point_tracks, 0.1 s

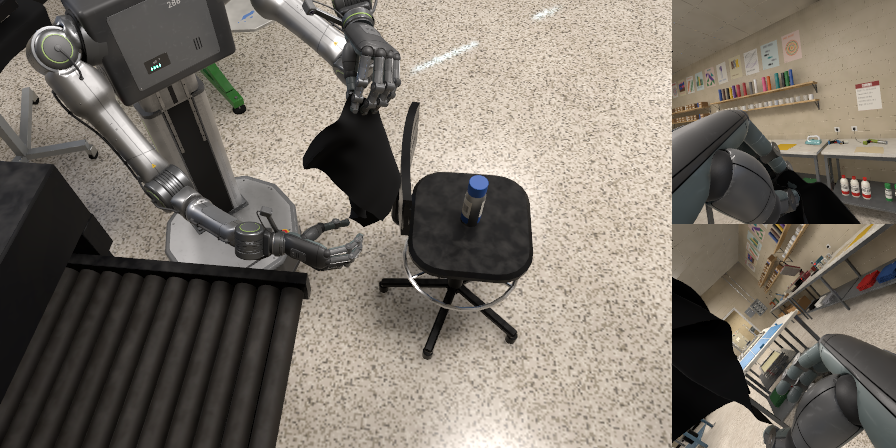R 35 18 1311, 83 -40 39, 55 66 -50, 38, tips 18 29 148, 25 85 149, 5 84 149, -15 84 145, -33 87 130. L 40 -226 1012, -13 98 15, -46 -19 87, 0, tips 17 -43 148, 25 -60 149, 4 -62 149, -15 -65 144, -33 -71 130. Camera 2145, -7 -57 -82
0: (307.6, 250.9, 1.264)
1: (342.6, 222.6, 1.326)
2: (356.1, 238.5, 1.296)
3: (0.018, 0.029, 0.148)
4: (0.025, 0.085, 0.149)
5: (0.005, 0.084, 0.149)
6: (-0.015, 0.084, 0.145)
7: (-0.033, 0.087, 0.130)
10: (364.8, 38.2, 0.994)
11: (353.6, 103.7, 1.021)
12: (358.9, 103.6, 1.004)
13: (0.017, -0.043, 0.148)
14: (0.025, -0.060, 0.149)
15: (0.004, -0.062, 0.149)
16: (-0.015, -0.065, 0.144)
17: (-0.033, -0.071, 0.130)

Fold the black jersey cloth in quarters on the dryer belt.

0: (315.5, 244.5, 1.269)
1: (350.7, 217.1, 1.329)
2: (363.4, 232.1, 1.301)
3: (0.018, 0.031, 0.148)
4: (0.025, 0.084, 0.149)
5: (0.005, 0.083, 0.149)
6: (-0.015, 0.082, 0.145)
7: (-0.033, 0.085, 0.130)
10: (364.7, 38.2, 0.994)
11: (353.6, 103.7, 1.021)
12: (358.9, 103.7, 1.003)
13: (0.019, -0.051, 0.145)
14: (0.024, -0.055, 0.147)
15: (0.005, -0.060, 0.148)
